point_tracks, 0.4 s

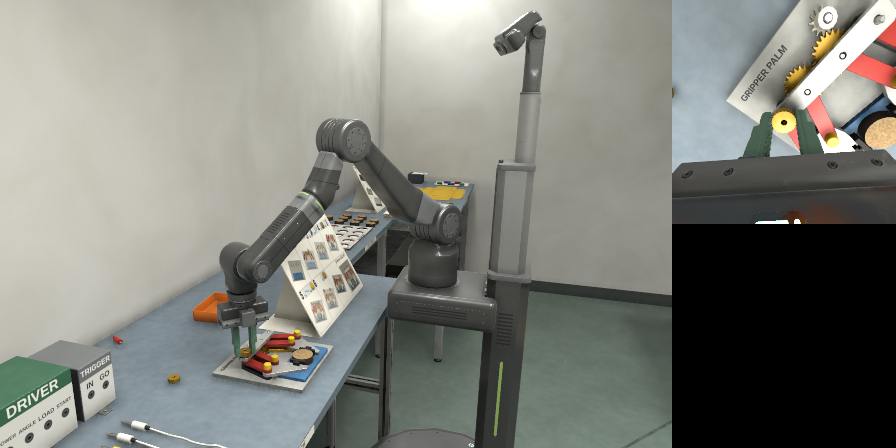R -217 299 1214, 1 97 25, 89 -12 45, 26. Base. Camera 644, 0 -97 -24
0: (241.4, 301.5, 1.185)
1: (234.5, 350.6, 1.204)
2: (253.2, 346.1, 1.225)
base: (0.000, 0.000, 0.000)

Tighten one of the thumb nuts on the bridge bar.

0: (241.2, 301.5, 1.184)
1: (231.3, 351.4, 1.200)
2: (256.1, 345.6, 1.227)
